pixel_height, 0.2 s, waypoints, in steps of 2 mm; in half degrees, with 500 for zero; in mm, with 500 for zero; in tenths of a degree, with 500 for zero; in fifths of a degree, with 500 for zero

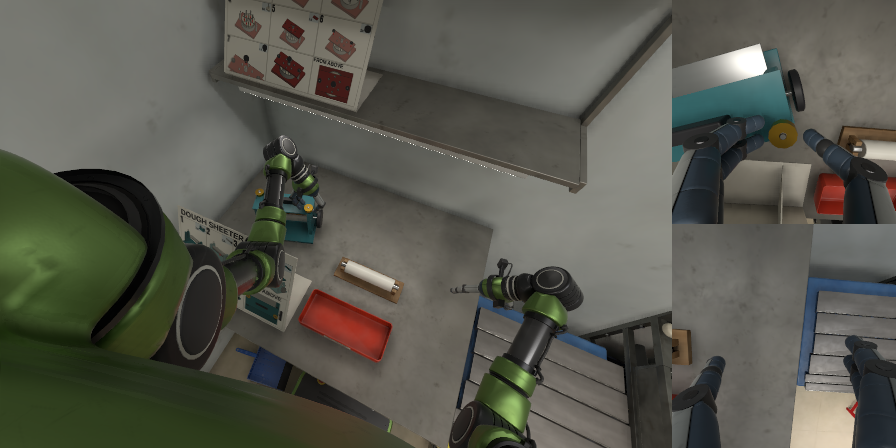R 426 805 261, 8 98 16, 96 -3 -27, 126, tips 0 -75 146, 12 74 147, -12 74 147. L -96 783 573, 0 100 0, 90 0 -44, 42, tips 0 30 145, 12 -29 147, -12 -29 147. Base. Head 26 57. Camera 1808, 0 84 54, 100 0 0

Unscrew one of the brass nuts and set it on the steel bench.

R480296502 L308206513500500500495t500497500i500504500m500504500 B500500500 E499500
